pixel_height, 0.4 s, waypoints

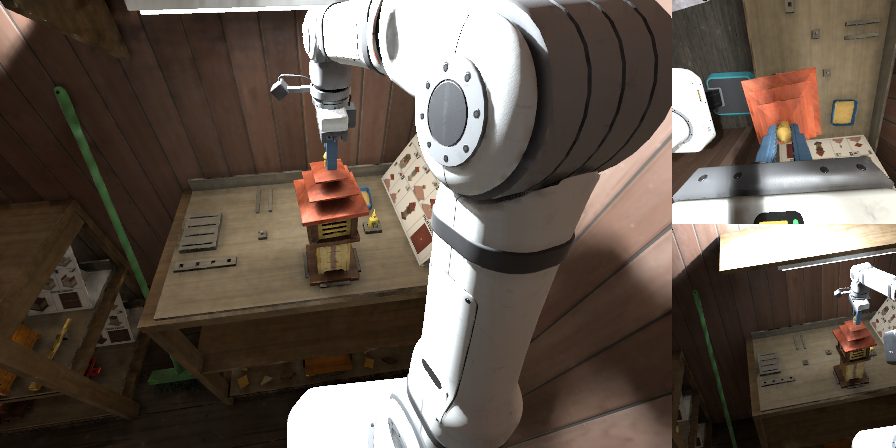R -10 348 514, -1 100 0, -14 0 99, 19. Head -6 46. Camera 722, 0 72 69, 100 0 0

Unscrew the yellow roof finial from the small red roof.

R330159375500423500494 E500500
